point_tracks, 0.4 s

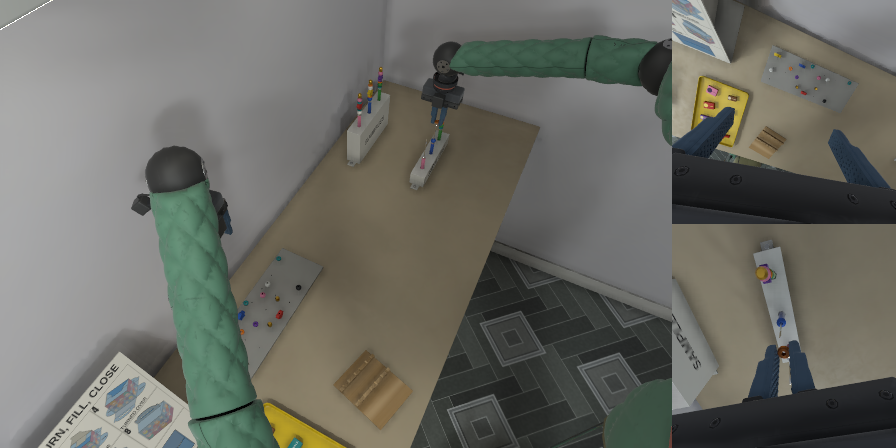R 310 -318 1399, 2 61 80, 88 36 -30, 13. L -231 54 846, 2 61 80, 33 -76 56, 110. Base. Camera 1123, -2 -60 -80
0: (443.1, 85.7, 1.303)
1: (431.4, 117.3, 1.404)
2: (441.8, 120.5, 1.394)
10: (192.3, 211.7, 0.751)
11: (226.4, 225.6, 0.883)
12: (192.0, 281.4, 0.809)
base: (0.000, 0.000, 0.000)

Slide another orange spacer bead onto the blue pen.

0: (442.4, 85.0, 1.305)
1: (431.3, 116.5, 1.406)
2: (440.8, 119.5, 1.396)
10: (192.4, 212.1, 0.749)
11: (226.6, 225.9, 0.881)
12: (192.2, 281.9, 0.808)
